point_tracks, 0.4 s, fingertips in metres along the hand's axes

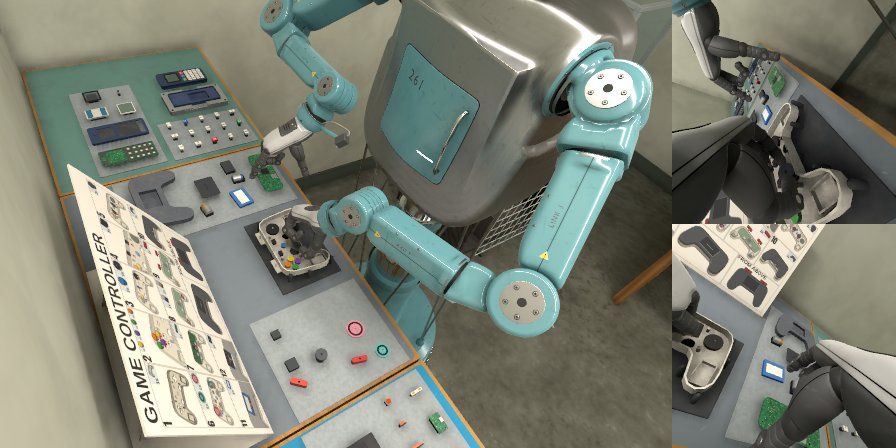R -126 -113 979, -15 64 75, -96 8 -26, 72, tips 15 -12 123, 15 105 124, 6 44 74. L -83 49 903, -39 74 55, 60 66 -45, 8, tips 17 -30 107, 18 -62 109, 6 -43 71. Base. Camera 756, 15 -64 -76
0: (281.3, 128.8, 0.889)
1: (298.5, 171.1, 0.991)
2: (257.3, 173.3, 0.967)
3 thumb: (0.015, -0.012, 0.123)
4 index: (0.015, 0.105, 0.124)
5 middle: (0.006, 0.044, 0.074)
10: (315.9, 202.2, 0.837)
11: (298.3, 251.6, 0.897)
12: (290.7, 242.3, 0.910)
13 thumb: (0.017, -0.030, 0.107)
14 index: (0.018, -0.062, 0.109)
15 middle: (0.006, -0.043, 0.071)
base: (0.000, 0.000, 0.000)

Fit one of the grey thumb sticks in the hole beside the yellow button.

0: (281.2, 128.8, 0.889)
1: (298.4, 171.1, 0.991)
2: (257.2, 173.3, 0.967)
4 index: (0.015, 0.106, 0.124)
10: (315.7, 200.4, 0.832)
11: (297.6, 249.7, 0.892)
12: (290.7, 241.3, 0.904)
13 thumb: (0.017, -0.031, 0.106)
14 index: (0.018, -0.059, 0.108)
15 middle: (0.006, -0.043, 0.070)
